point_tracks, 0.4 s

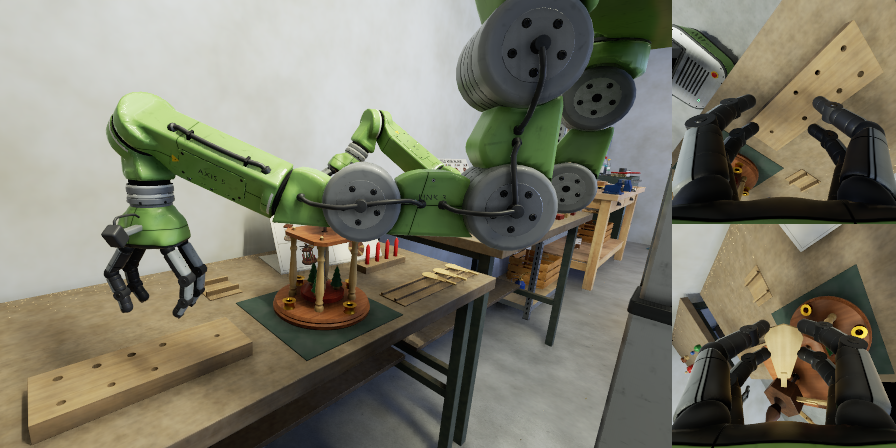R -39 -54 907, -57 82 8, 80 53 29, 29, tips 19 -23 146, 18 23 146, -18 24 146, -18 -25 146. L -268 116 512, -4 97 22, -100 -6 8, 63, tips 19 39 146, 18 -39 147, -18 -39 147, -18 38 146. Base. Camera 1160, 5 -97 -22
0: (346.1, 165.9, 0.897)
1: (313.1, 197.9, 0.899)
2: (327.9, 207.9, 0.914)
3: (0.019, -0.023, 0.146)
4: (0.018, 0.023, 0.146)
5: (-0.018, 0.024, 0.146)
6: (-0.018, -0.025, 0.146)
10: (152.5, 222.7, 0.485)
11: (133.0, 297.5, 0.515)
12: (184.9, 301.7, 0.508)
13: (0.019, 0.039, 0.146)
14: (0.018, -0.039, 0.147)
15: (-0.018, -0.039, 0.147)
16: (-0.018, 0.038, 0.146)
base: (0.000, 0.000, 0.000)

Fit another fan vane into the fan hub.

0: (348.7, 166.2, 0.894)
1: (317.8, 199.5, 0.904)
2: (328.2, 206.6, 0.912)
3: (0.018, -0.018, 0.144)
4: (0.018, 0.015, 0.144)
5: (-0.018, 0.013, 0.142)
6: (-0.018, -0.014, 0.143)
10: (152.4, 222.8, 0.484)
11: (133.0, 297.6, 0.514)
12: (184.8, 301.8, 0.508)
16: (-0.018, 0.039, 0.146)
